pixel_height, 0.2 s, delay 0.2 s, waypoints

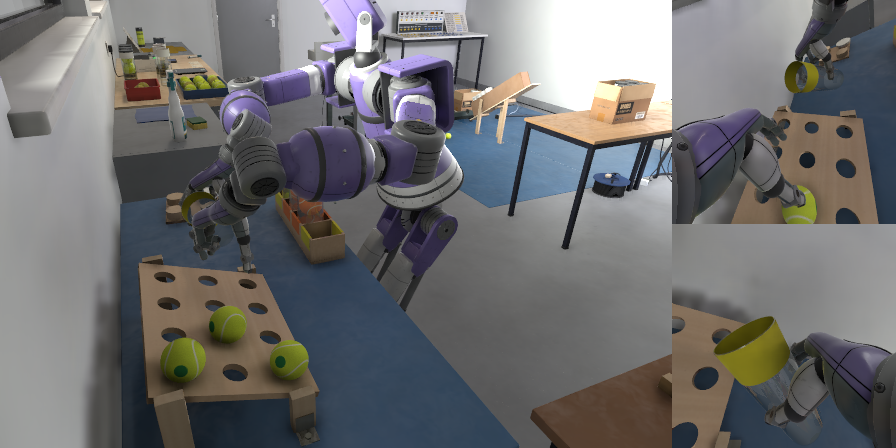R -285 479 942, 1 99 -16, -100 0 -5, 67, tips 15 6 125, 24 88 126, 7 89 125, -10 42 56. L -192 435 701, 0 100 0, 86 0 -51, 79, tips 15 0 125, 24 -94 125, 6 -94 125, -10 -40 66. Base. Camera 668, 0 46 89, 100 0 0

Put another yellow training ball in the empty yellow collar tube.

R209217189500500500486t502533495i499482499m500483497r500500500 L225256233500500500499t500500500i500500500r500500500 B515542500
